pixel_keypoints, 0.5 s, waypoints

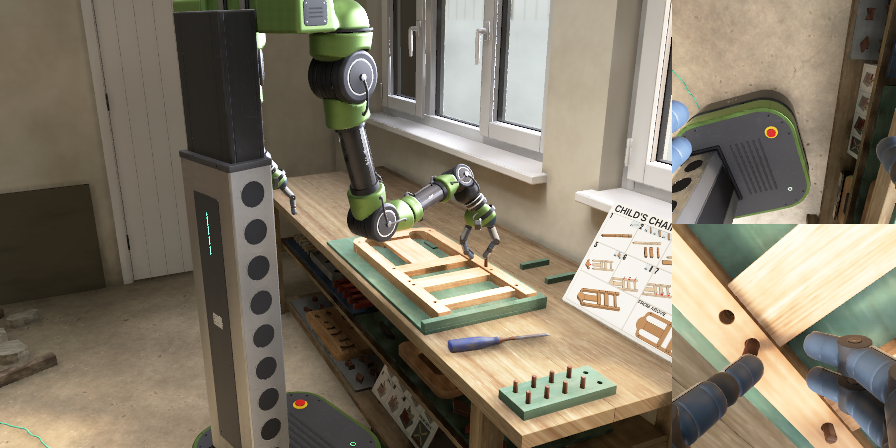R 421 86 1882, 3 94 33, -98 -4 20, 24, tips 0 -21 145, 12 20 147, -12 20 146. L -207 -38 2184, 3 95 32, 95 -13 29, 111, tips 0 65 146, 12 -63 147, -12 -63 147. Base. Camera 774, -3 -95 -32

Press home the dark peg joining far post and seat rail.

R643490502649548502634547502t500500500i500501500m500500500 L437431500t500500500i500500500m500500500 B500500500
